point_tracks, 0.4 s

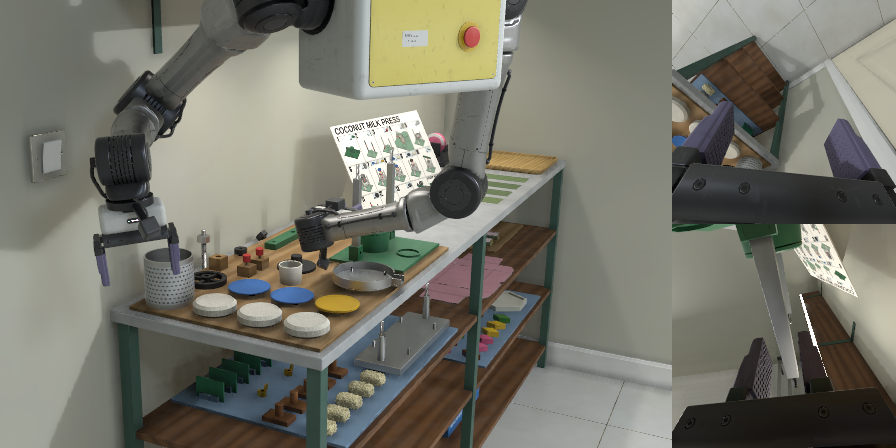R 31 -27 1975, 45 -25 86, -89 -14 42, 30. L -299 69 1324, 7 95 32, -96 15 -25, 94. Base. Camera 668, 2 -96 -28
0: (324.7, 224.3, 1.872)
1: (358.6, 212.7, 1.964)
2: (338.9, 209.8, 1.985)
10: (127.9, 193.1, 1.286)
11: (101.1, 274.5, 1.310)
12: (176.7, 262.2, 1.338)
base: (0.000, 0.000, 0.000)

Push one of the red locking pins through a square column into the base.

0: (336.2, 221.8, 1.892)
1: (371.3, 210.9, 1.981)
2: (352.1, 207.8, 2.004)
10: (127.6, 192.9, 1.285)
11: (100.7, 274.4, 1.309)
12: (176.4, 262.0, 1.337)
base: (-0.009, 0.014, 0.044)
